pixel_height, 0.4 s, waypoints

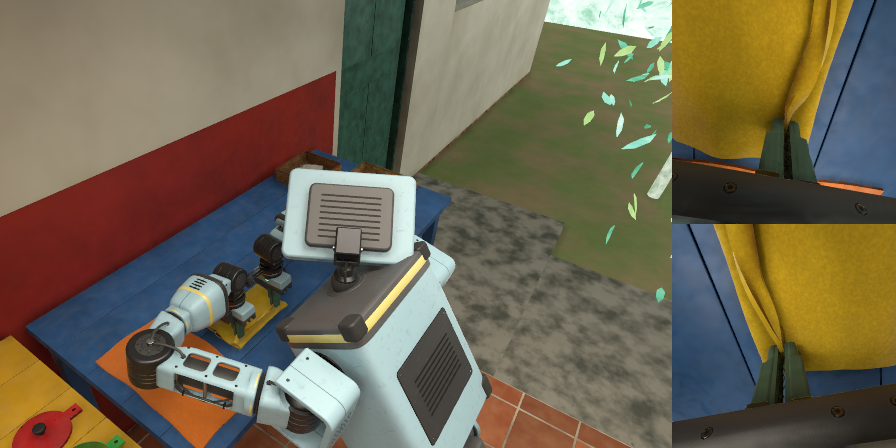R -143 1065 1048, 5 100 -3, -82 6 57, 4. L -233 1063 919, 5 100 -3, 82 -6 -58, 4. Base. Camera 1090, 3 59 81, 100 -5 0

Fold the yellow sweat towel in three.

R265283077501500501496 L227313078501500502496 B500500500
